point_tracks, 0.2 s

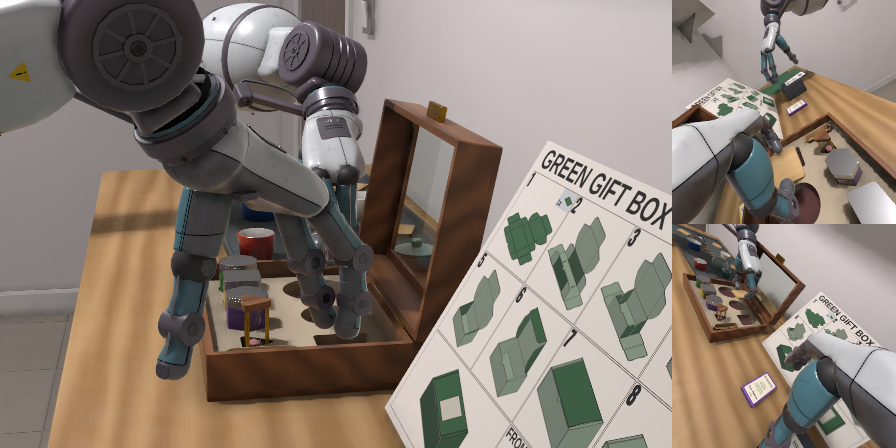R -56 78 715, -2 97 25, 74 -16 65, 119, tips 21 -14 152, 30 130 154, 6 130 155. L -10 39 1102, 1 99 11, -22 -11 97, 30, tips 24 -24 137, 25 -93 138, 8 -56 80. Base. Camera 423, 1 -97 -26
0: (257.3, 167.3, 0.685)
1: (176.4, 353.5, 0.670)
2: (329.7, 309.7, 0.760)
3: (0.021, -0.014, 0.152)
4: (0.030, 0.130, 0.154)
5: (0.006, 0.130, 0.155)
10: (325.3, 149.9, 1.088)
11: (321.8, 254.6, 1.126)
12: (331.2, 261.0, 1.078)
13: (0.024, -0.024, 0.137)
14: (0.025, -0.093, 0.138)
15: (0.008, -0.056, 0.080)
base: (0.000, 0.000, 0.000)

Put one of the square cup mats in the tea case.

0: (257.4, 167.7, 0.685)
1: (176.7, 354.0, 0.670)
2: (329.9, 309.8, 0.760)
3: (0.021, -0.013, 0.152)
10: (334.4, 163.1, 1.050)
11: (332.9, 272.4, 1.080)
12: (339.0, 277.3, 1.046)
13: (0.025, -0.042, 0.132)
14: (0.027, -0.075, 0.132)
15: (0.009, -0.056, 0.080)
